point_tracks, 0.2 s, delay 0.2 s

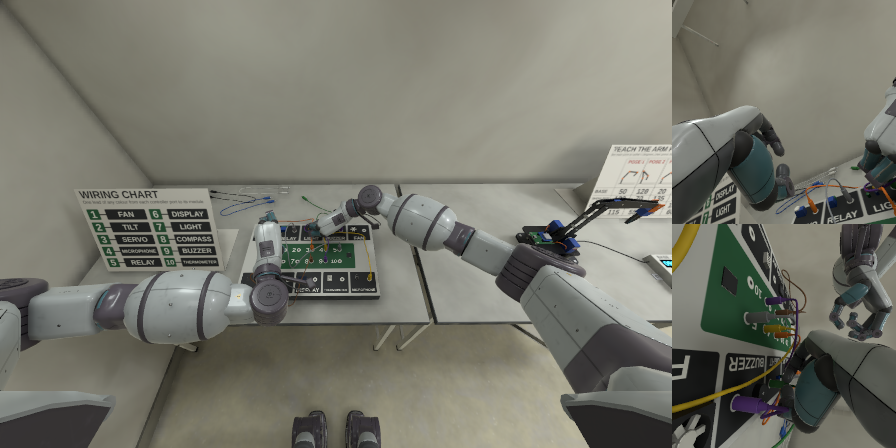R -79 5 864, -58 2 82, -70 51 -51, 0, tips 22 45 132, 27 70 135, 9 55 84. L -193 18 692, -21 -20 96, 16 96 23, 6, tips 24 -40 133, 26 -77 135, 9 -54 92. Base. Head 0 51. Camera 741, 0 -63 -77
0: (332.2, 223.8, 0.766)
1: (316.5, 223.0, 0.870)
2: (312.7, 225.7, 0.859)
3: (0.022, 0.045, 0.132)
4: (0.027, 0.070, 0.135)
5: (0.009, 0.055, 0.084)
10: (270.0, 239.2, 0.577)
11: (273.5, 232.9, 0.695)
12: (271.7, 225.0, 0.689)
13: (0.024, -0.040, 0.133)
14: (0.026, -0.077, 0.135)
15: (0.009, -0.054, 0.092)
base: (0.000, 0.000, 0.000)
head: (0.000, 0.888)

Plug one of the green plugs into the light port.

0: (332.3, 224.3, 0.770)
1: (316.6, 223.5, 0.873)
2: (312.8, 226.1, 0.863)
3: (0.026, 0.058, 0.126)
4: (0.030, 0.056, 0.128)
5: (0.009, 0.055, 0.083)
10: (270.0, 238.5, 0.578)
11: (273.6, 232.2, 0.696)
12: (271.7, 224.4, 0.690)
14: (0.026, -0.078, 0.135)
15: (0.009, -0.055, 0.093)
head: (-0.001, 0.885)
